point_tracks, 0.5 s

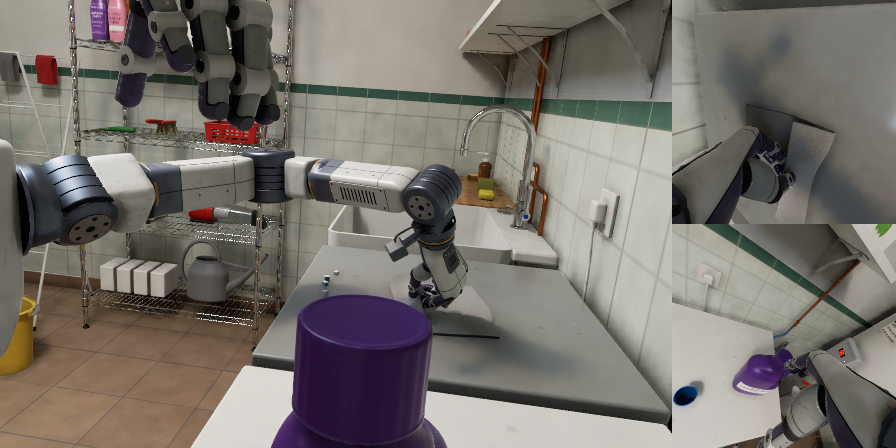R -85 -74 306, -7 97 24, 77 20 -60, 96, tips 15 -12 123, 21 106 124, 4 106 125, -13 107 122, -28 104 102. L 145 126 948, -33 45 83, -71 -70 10, 1, tips 17 -39 123, 20 -55 125, 4 -55 124, -12 -50 122, -27 -52 110. Base. Camera 1228, 7 -97 -24
0: (185.0, -147.1, 0.277)
1: (129.3, 87.4, 0.341)
2: (254.5, 99.6, 0.271)
3: (0.015, -0.012, 0.123)
4: (0.021, 0.106, 0.124)
5: (0.004, 0.106, 0.125)
6: (-0.013, 0.107, 0.122)
7: (-0.028, 0.104, 0.102)
10: (452.2, 268.3, 0.848)
11: (413.2, 290.4, 0.949)
12: (421.8, 298.9, 0.947)
13: (0.017, -0.039, 0.123)
14: (0.020, -0.055, 0.125)
15: (0.004, -0.055, 0.124)
16: (-0.012, -0.050, 0.122)
17: (-0.027, -0.052, 0.110)
base: (0.000, 0.000, 0.000)

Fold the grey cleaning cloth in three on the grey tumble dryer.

0: (184.9, -147.2, 0.277)
1: (129.2, 87.4, 0.341)
2: (254.5, 99.6, 0.271)
10: (456.2, 267.8, 0.856)
11: (414.2, 291.9, 0.952)
12: (422.5, 299.7, 0.951)
13: (0.018, -0.057, 0.115)
14: (0.020, -0.045, 0.121)
15: (0.005, -0.050, 0.122)
